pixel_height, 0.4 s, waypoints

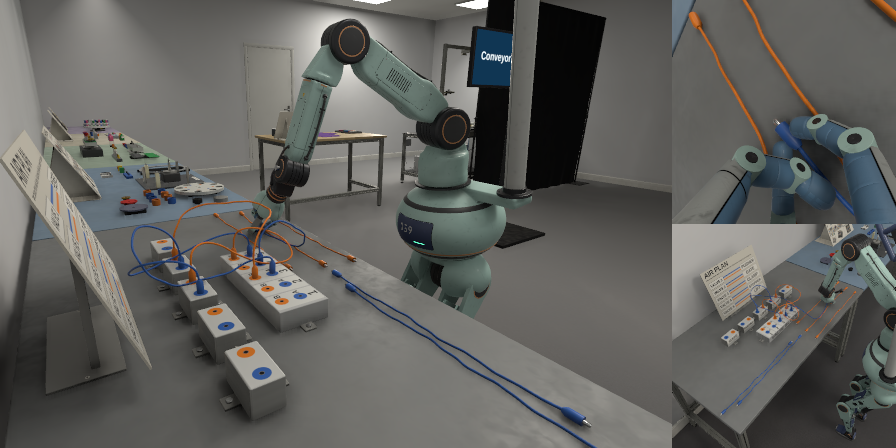R -244 373 1163, -51 75 42, 58 66 -47, 22, tips 0 28 102, 14 6 146, -13 6 147. Base. Camera 390, 0 30 95, 100 -1 0

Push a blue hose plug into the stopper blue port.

R253227012500500499480t500500500i482497492m518496490
